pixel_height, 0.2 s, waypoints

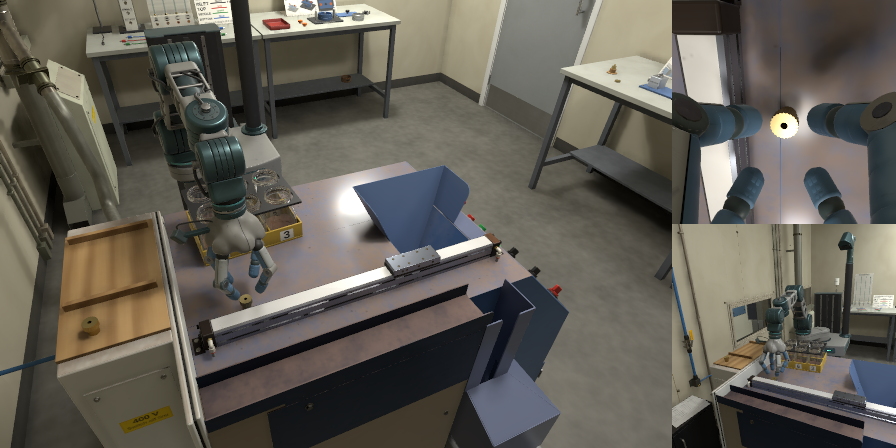R -178 627 613, 5 99 -13, 36 10 93, 52, tips 0 -35 157, 36 0 157, 0 36 157, -36 0 158. Base. Camera 696, 1 62 79, 100 -1 0

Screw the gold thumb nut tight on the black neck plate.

R243291042500500500485t500508500i491500500m500492500r508500500 B500500500
